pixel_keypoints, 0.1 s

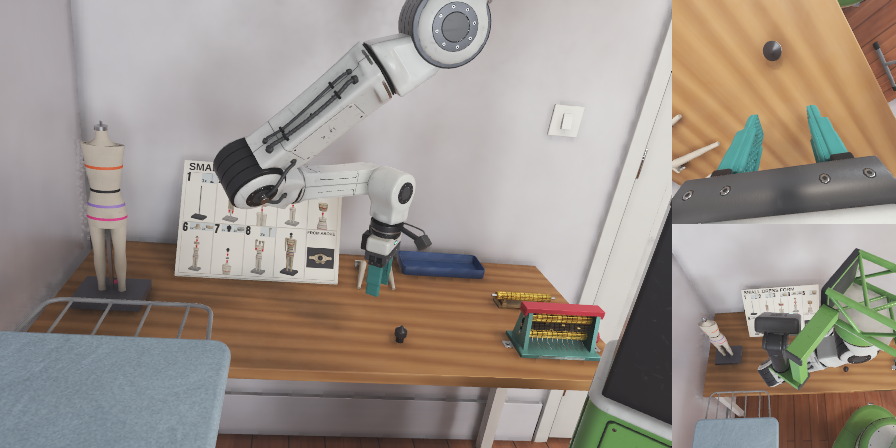R 91 131 1160, -11 92 39, -40 32 -86, 52. Base. Camera 683, 10 -92 -38

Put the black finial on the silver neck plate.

R567535497566599496552618498
